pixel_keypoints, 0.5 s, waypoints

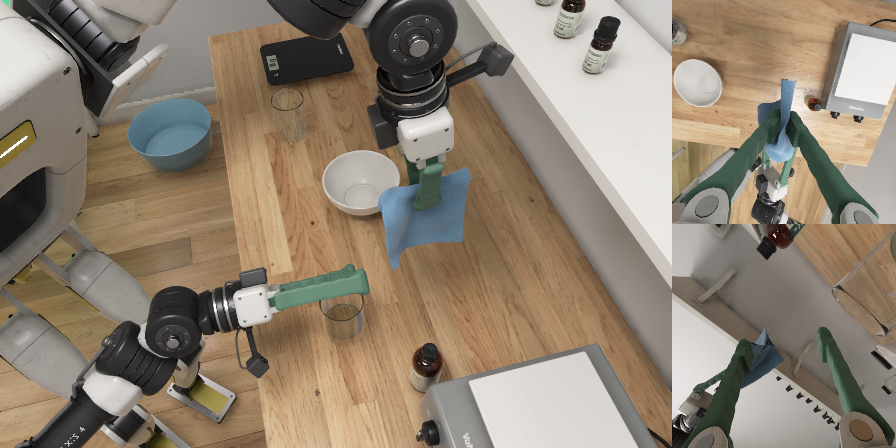R 22 79 744, 97 -21 11, -11 2 99, 90. L 107 -37 635, 20 55 81, 24 78 -58, 3. Camera 828, -6 -59 -80

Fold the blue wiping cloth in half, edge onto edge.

R437619499530634521510549480 L580340486591459486583433490
